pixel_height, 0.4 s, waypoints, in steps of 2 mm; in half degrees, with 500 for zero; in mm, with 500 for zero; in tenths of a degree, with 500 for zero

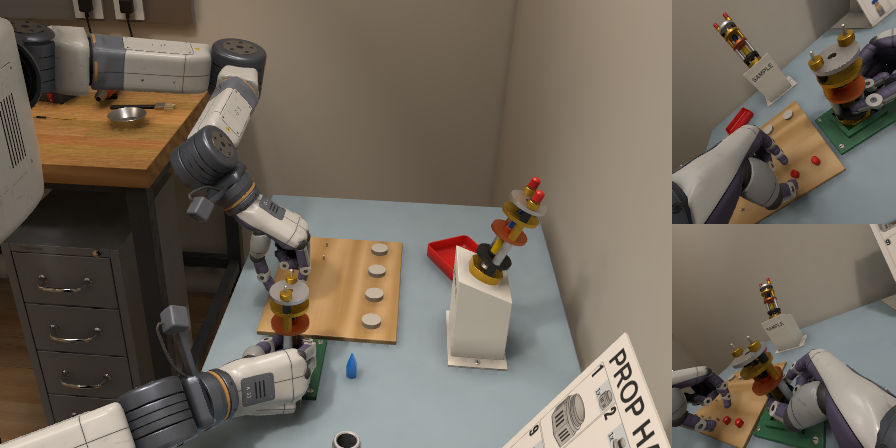R -57 611 744, 15 36 92, 99 -12 -12, 7, tips 22 31 124, 17 63 125, 6 43 72, -10 40 64, -21 39 58. L -74 613 891, 2 100 0, -99 2 11, 12, tips 15 -27 124, 15 -66 125, 6 -42 72, -10 -39 65, -21 -39 58. Base. Camera 1475, 0 50 87, 100 -1 0

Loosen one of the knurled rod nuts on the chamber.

R289352426498500502501t493499500i498501500m500500500r500500500l500500499 L284267448500500500498t500498500i500501500m500498502r500499501l500500501 B500500500
